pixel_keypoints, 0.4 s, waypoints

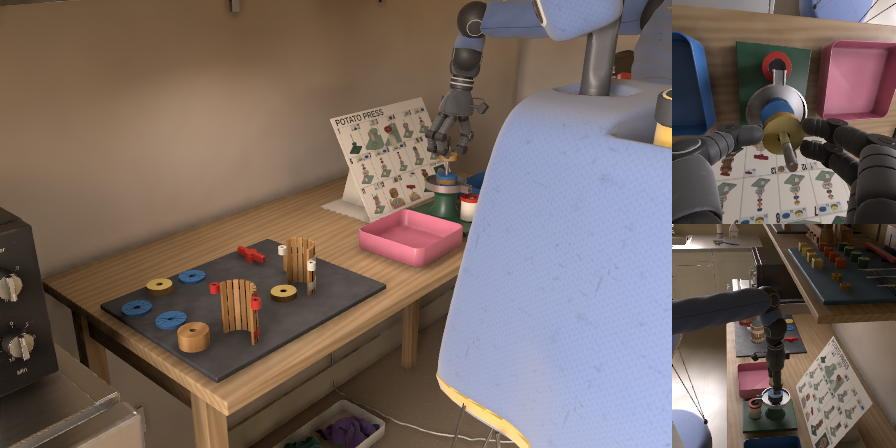R 299 -181 1711, -14 95 28, -70 11 -71, 43, tips 0 -36 159, 15 29 159, -15 31 159. Base. Camera 645, 0 -93 -37

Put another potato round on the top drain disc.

R619350507615415503604416510t500504500i500495498m500496498 B500500500
